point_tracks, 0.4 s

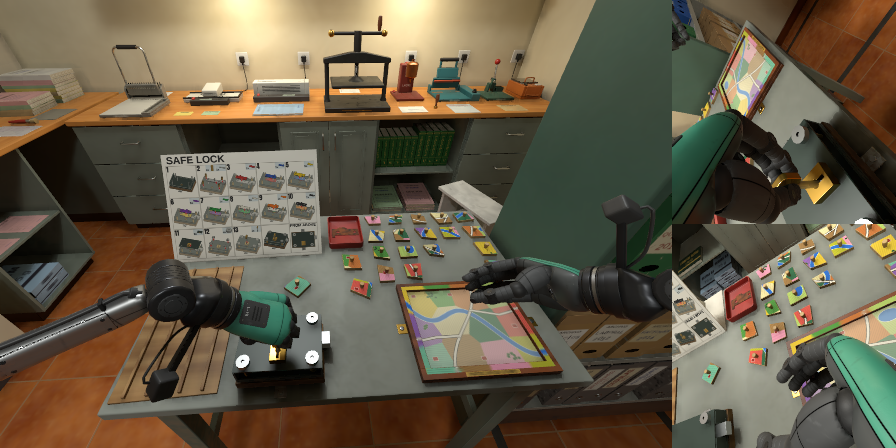R 226 104 456, -88 34 33, 28 -20 94, 50, tips 15 14 124, 21 79 125, 4 79 125, -13 79 122, -28 82 110. L -109 207 502, -4 54 84, -100 -9 1, 3, tips 15 -38 125, 20 -56 125, 5 -54 125, -13 -51 122, -28 -53 109. Base. Head 0 36. Camera 1396, 0 -78 -63
0: (559.7, 265.4, 0.416)
1: (479.0, 296.7, 0.423)
2: (470.9, 278.8, 0.488)
3: (0.015, 0.014, 0.124)
4: (0.021, 0.079, 0.125)
5: (0.004, 0.079, 0.125)
6: (-0.013, 0.079, 0.122)
7: (-0.028, 0.082, 0.110)
10: (261.7, 322.7, 0.401)
11: (267.4, 338.5, 0.502)
12: (280.0, 339.6, 0.502)
13: (0.015, -0.038, 0.125)
14: (0.020, -0.056, 0.125)
15: (0.005, -0.054, 0.125)
16: (-0.013, -0.051, 0.122)
17: (-0.028, -0.053, 0.109)
base: (0.000, 0.000, 0.000)
head: (0.000, 0.628)

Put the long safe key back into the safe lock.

0: (559.8, 265.4, 0.415)
1: (479.1, 296.8, 0.423)
2: (471.0, 278.7, 0.488)
6: (-0.012, 0.080, 0.122)
7: (-0.027, 0.082, 0.110)
10: (262.2, 324.7, 0.404)
11: (268.5, 340.0, 0.505)
12: (279.6, 341.0, 0.505)
13: (0.014, -0.053, 0.119)
14: (0.020, -0.047, 0.121)
15: (0.005, -0.047, 0.121)
16: (-0.012, -0.050, 0.121)
head: (-0.001, 0.629)
